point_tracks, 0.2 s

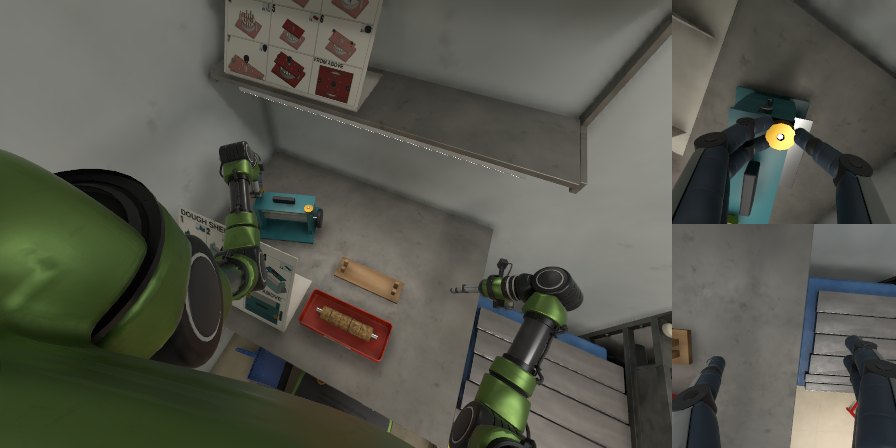R 427 214 818, 8 40 91, 96 21 -17, 126, tips 0 -75 146, 12 74 147, -12 74 147. L -280 -125 1010, 0 56 83, 0 -83 56, 21, tips 0 18 145, 12 -20 146, -12 -21 146. Base. Head 26 57. Camera 1808, 0 -54 -84
0: (498.9, 288.3, 0.708)
1: (454.3, 289.4, 0.831)
2: (506.5, 302.4, 0.805)
3: (0.000, -0.075, 0.146)
4: (0.012, 0.074, 0.147)
5: (-0.012, 0.074, 0.147)
10: (249.5, 164.3, 0.910)
11: (258.8, 184.4, 1.021)
12: (257.1, 193.0, 0.998)
13: (0.000, 0.018, 0.145)
14: (0.012, -0.020, 0.146)
15: (-0.012, -0.021, 0.146)
base: (0.000, 0.000, 0.000)
head: (0.451, 0.999)

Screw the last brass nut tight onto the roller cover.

10: (249.6, 164.9, 0.912)
11: (258.6, 186.4, 1.018)
12: (257.4, 191.9, 1.004)
13: (0.000, 0.003, 0.139)
14: (0.012, -0.006, 0.142)
15: (-0.012, -0.007, 0.141)
head: (0.448, 0.999)
